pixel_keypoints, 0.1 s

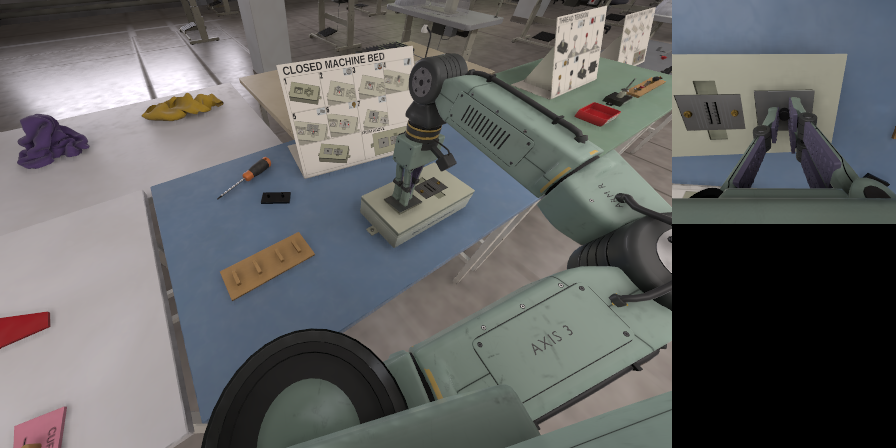R 166 -72 584, -1 69 73, -85 37 -37, 12. Base. Head -13 51. Camera 492, 0 -63 -77

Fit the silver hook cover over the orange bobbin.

R580384505570450501564454508 B500500500 E500500
